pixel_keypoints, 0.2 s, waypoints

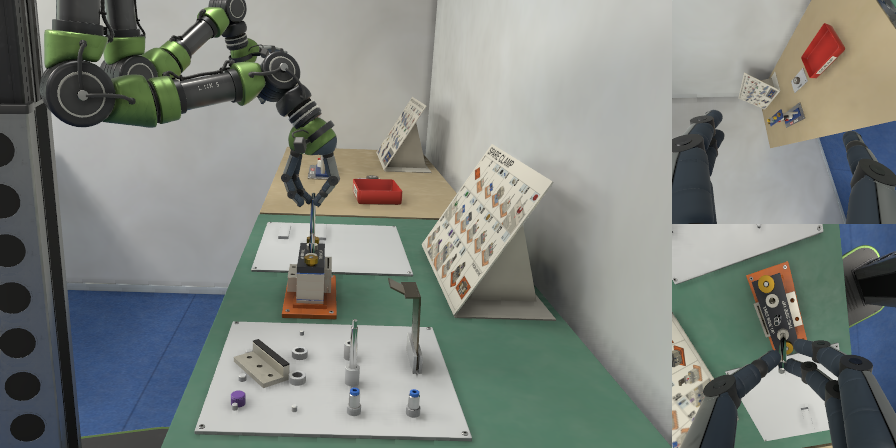R -47 -50 1183, -3 96 29, -98 -8 17, 8, tips 0 -12 145, 12 19 146, -12 7 146. L -186 -424 1755, 53 31 79, -35 93 -13, 126, tips 0 75 145, 12 -74 147, -12 -74 147. Base. Camera 1282, 4 -96 -28

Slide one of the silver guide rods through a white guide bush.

R476369500480462501470462500t500505498i500500500m500492496 L407245500425312500444244500 B500500500
